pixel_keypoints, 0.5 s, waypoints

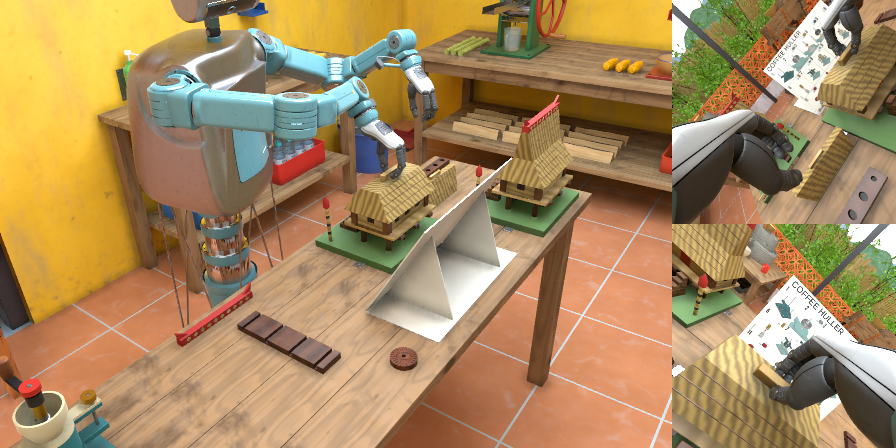R 142 -137 1574, 6 87 50, 78 27 -56, 8, tips 15 36 125, 24 59 125, 7 60 125. L 250 -322 1786, 5 86 50, -58 -38 72, 27, tips 16 -26 124, 24 -68 126, 6 -68 125. Base. Camera 1641, -5 -87 -50

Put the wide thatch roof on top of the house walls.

R552356501548419502559424499t500499500i500502500m500502500 L593310501585364501600371500t500504500i500496499m500496500 B500500500
